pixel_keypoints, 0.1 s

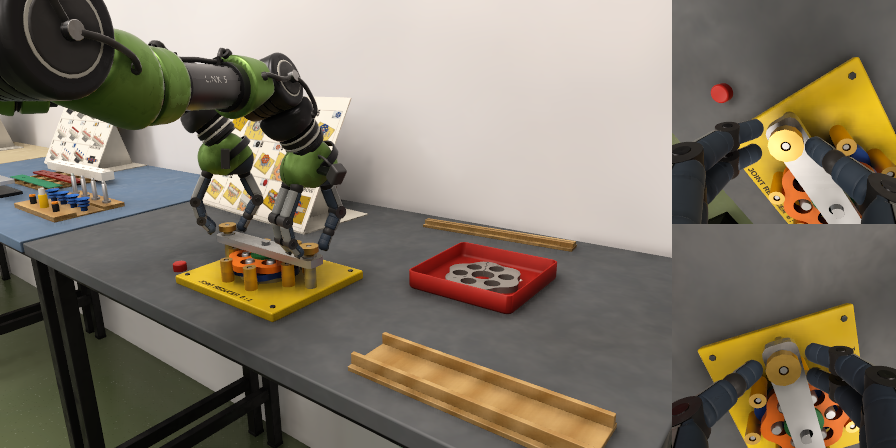R -40 28 840, -2 97 24, -79 13 -59, 36, tips 0 -27 146, 12 26 147, -12 26 147. L -188 -2 968, -4 96 27, 98 -1 18, 35, tips 0 27 145, 12 -26 147, -12 -26 146. Base. Camera 1202, -4 -96 -29

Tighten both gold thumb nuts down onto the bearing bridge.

R473406500488519505458531497t500500500i500500500m500500500 L390392500406495502377497498t500500500i500500500m500500500 B500500500
